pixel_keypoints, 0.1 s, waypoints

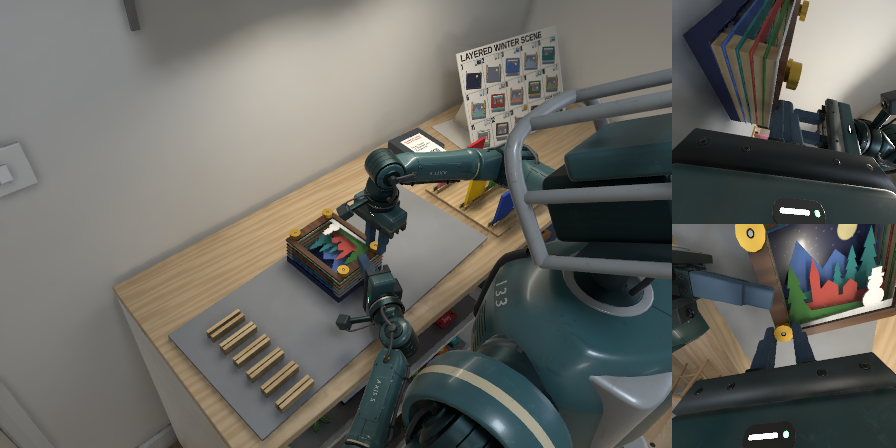R 87 46 1109, -2 72 69, -67 -52 53, 23. L 57 78 1080, -28 -63 73, 2 -76 -65, 0. Base. Camera 1694, 3 -72 -69

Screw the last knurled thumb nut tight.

R542468500547540498530520502 L545619503526550503525563506 B501500500
